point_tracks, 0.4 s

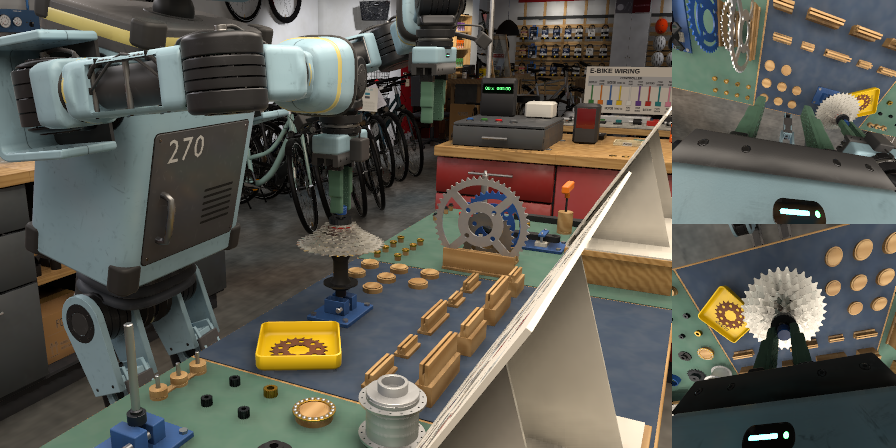R 8 -33 1101, 0 96 27, 46 -24 86, 18. L 178 -201 1207, 0 97 26, -46 23 -86, 50. Camera 451, 0 -97 -26
0: (339.6, 131.8, 1.069)
1: (334.5, 205.7, 1.085)
2: (344.7, 200.9, 1.117)
10: (434.2, 46.6, 1.176)
11: (425.1, 115.7, 1.176)
12: (437.7, 112.5, 1.237)

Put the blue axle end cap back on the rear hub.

0: (339.7, 134.6, 1.069)
1: (337.2, 207.4, 1.092)
2: (342.5, 204.8, 1.109)
10: (434.3, 46.5, 1.175)
11: (425.2, 115.6, 1.176)
12: (437.8, 112.4, 1.236)
